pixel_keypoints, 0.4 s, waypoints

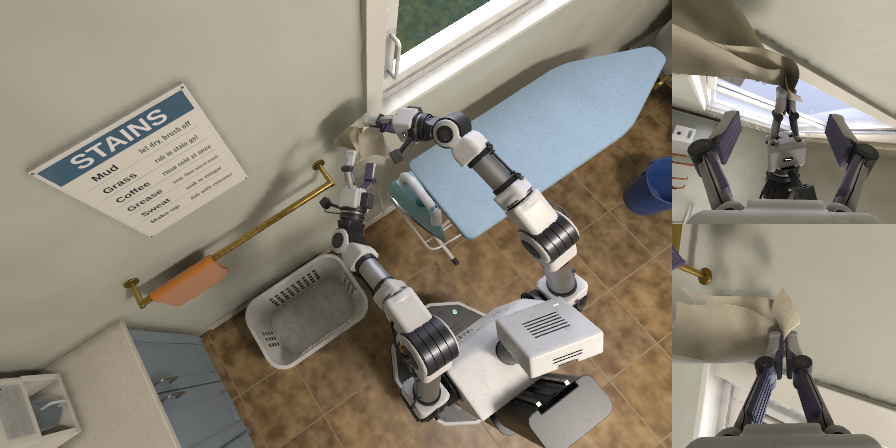R 89 -260 999, -78 -23 59, -45 -45 -77, 2. L 65 -166 999, 16 -98 11, -55 -19 -82, 87. Camera 2252, -8 -31 -95

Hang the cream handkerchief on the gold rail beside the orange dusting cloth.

R575353501536352503532341497 L519469502514391500535409499
